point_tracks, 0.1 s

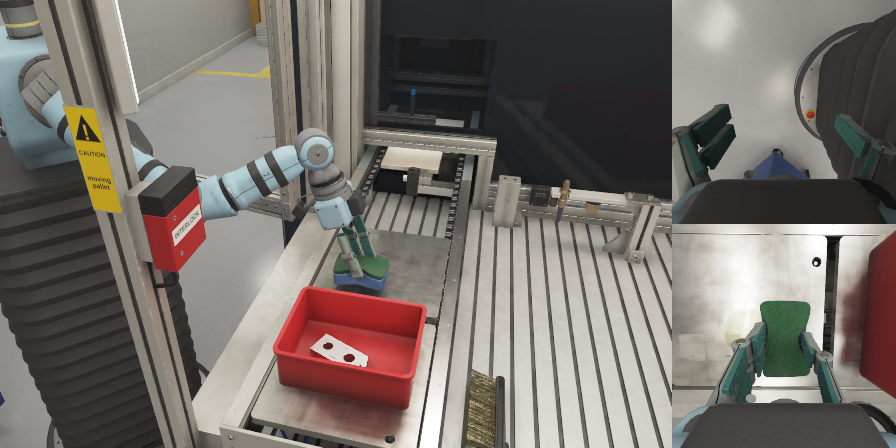R 43 68 1001, 34 84 42, -26 52 -81, 44. L -704 141 1678, 6 78 63, 48 53 -70, 120. Camera 1595, -1 -84 -53
0: (336.0, 204.3, 0.950)
1: (361.8, 249.7, 1.028)
2: (354.0, 269.6, 0.975)
10: (95.8, 239.1, 1.603)
11: (113.2, 281.9, 1.629)
12: (105.1, 255.4, 1.727)

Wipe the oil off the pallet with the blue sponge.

0: (344.2, 202.5, 0.972)
1: (368.9, 247.2, 1.049)
2: (361.8, 266.2, 0.997)
10: (95.8, 239.1, 1.603)
11: (113.2, 281.8, 1.629)
12: (105.1, 255.4, 1.727)
